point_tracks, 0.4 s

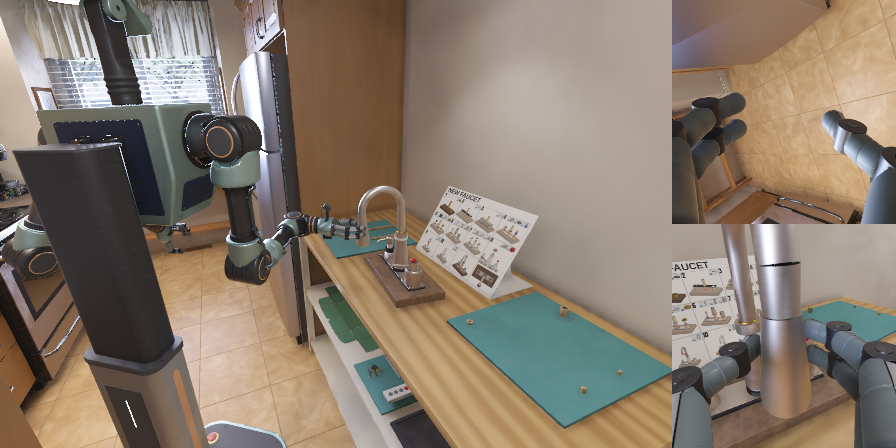R 86 15 1090, 98 7 -17, -19 37 -91, 29, tips 0 -24 145, 12 20 146, -12 23 146. L -630 76 1333, 19 44 88, -8 90 -43, 60, tips 0 39 145, 12 -38 146, -12 -38 146. Base. Camera 1498, -5 -93 -37
0: (325.6, 225.1, 1.110)
1: (361.2, 224.7, 1.112)
2: (359.6, 230.4, 1.067)
3: (0.000, -0.024, 0.145)
4: (0.012, 0.020, 0.146)
5: (-0.012, 0.023, 0.146)
10: (163.1, 228.9, 1.228)
11: (179.4, 250.4, 1.316)
12: (184.9, 232.5, 1.350)
13: (0.000, 0.039, 0.145)
14: (0.012, -0.038, 0.146)
15: (-0.012, -0.038, 0.146)
base: (0.000, 0.000, 0.000)

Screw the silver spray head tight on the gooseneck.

0: (324.4, 228.2, 1.088)
1: (359.7, 226.0, 1.104)
2: (360.5, 230.0, 1.072)
3: (0.000, -0.002, 0.137)
4: (0.012, 0.002, 0.140)
5: (-0.012, 0.008, 0.141)
10: (163.0, 229.0, 1.228)
11: (179.3, 250.4, 1.316)
12: (184.8, 232.5, 1.350)
13: (0.000, 0.040, 0.145)
